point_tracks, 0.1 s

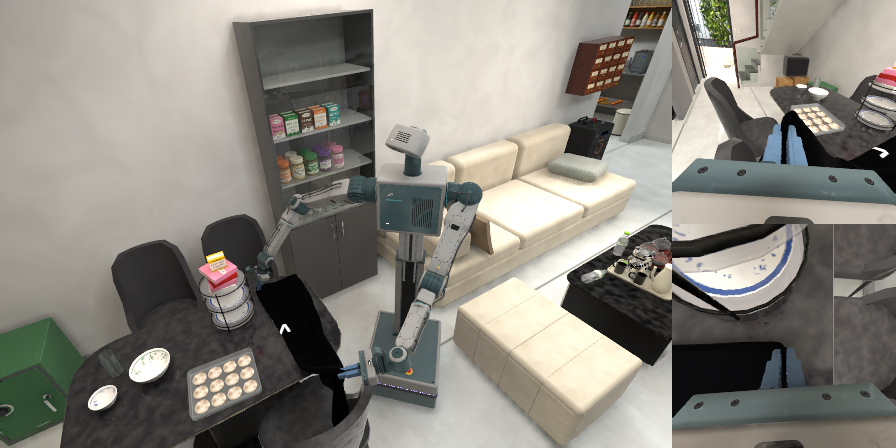R -454 370 1985, -29 84 45, -56 -53 63, 6. L 19 524 1192, -96 27 10, -7 -54 84, 6. Camera 2162, -8 -83 -55
0: (261.2, 270.4, 1.931)
1: (258.2, 287.9, 1.977)
2: (256.3, 285.0, 1.994)
10: (373.7, 364.8, 1.180)
11: (340.2, 369.3, 1.203)
12: (340.8, 376.0, 1.181)

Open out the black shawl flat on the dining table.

0: (262.4, 270.0, 1.931)
1: (259.0, 287.3, 1.978)
2: (257.1, 284.3, 1.994)
10: (375.5, 364.1, 1.178)
11: (342.0, 368.3, 1.203)
12: (342.6, 375.2, 1.180)
